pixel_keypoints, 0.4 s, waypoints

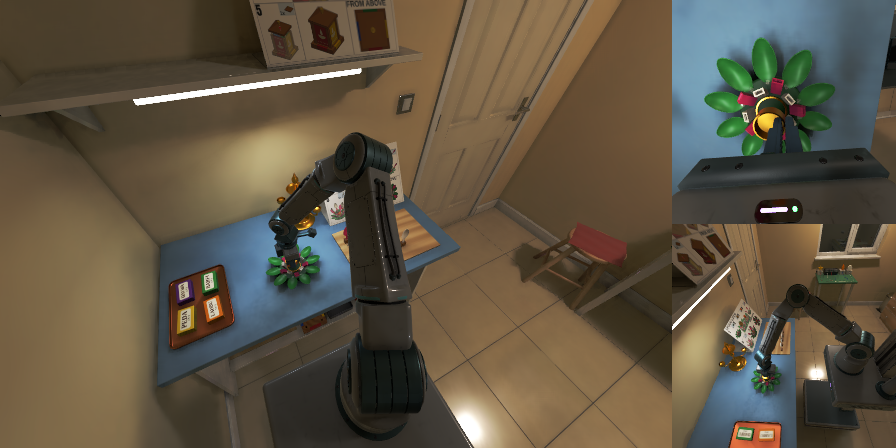R -163 147 906, 0 69 72, 37 67 -65, 4. Base. Camera 1628, 0 -69 -72

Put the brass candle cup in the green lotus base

R452525502456554498458559506 B500500500
